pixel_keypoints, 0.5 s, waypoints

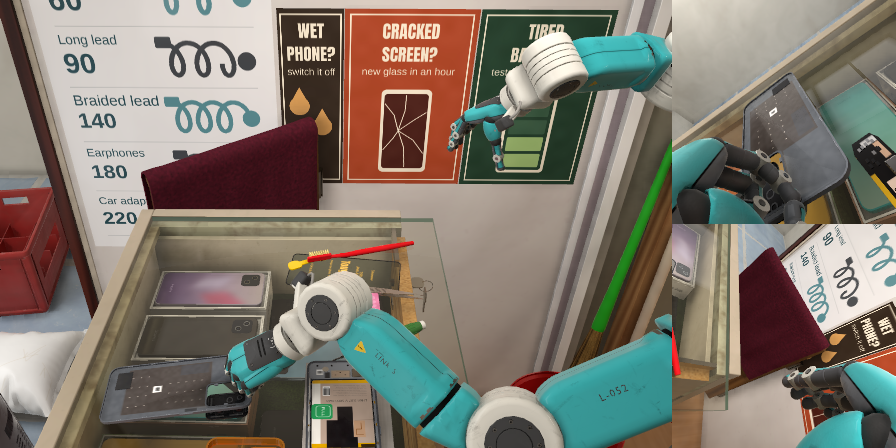R 188 -93 850, 0 81 58, -71 -41 58, 63, tips 10 -8 81, 14 69 82, 3 70 83, -8 70 80, -19 69 68. L -97 175 716, -13 65 75, 95 -12 28, 0, tips 11 -26 72, 13 -33 73, 4 -29 44, -7 -27 39, -14 -27 35. Camera 1519, 0 -81 -58

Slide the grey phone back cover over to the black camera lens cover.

R650269500664412500613380500 L419656490424736491406742491t501495498i500504497m500500500r500500500l500500500
